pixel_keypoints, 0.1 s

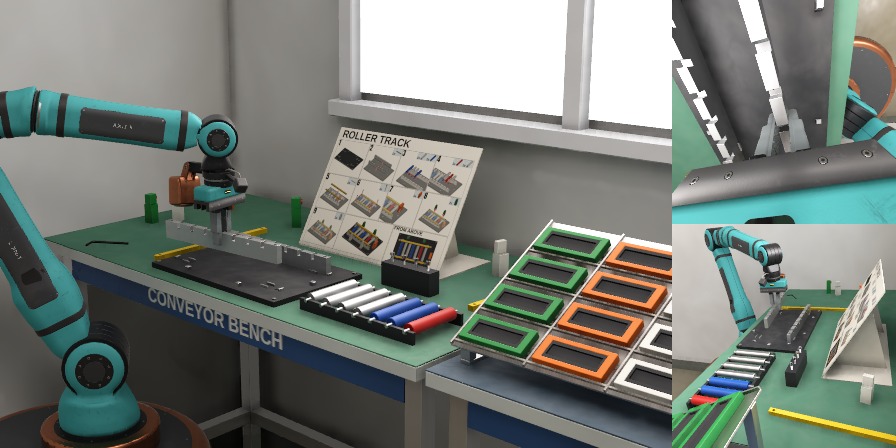R -248 31 2297, 1 96 26, -62 21 -75, 14. Base. Camera 1508, -1 -97 -25

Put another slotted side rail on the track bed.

R387457486393538483386540488
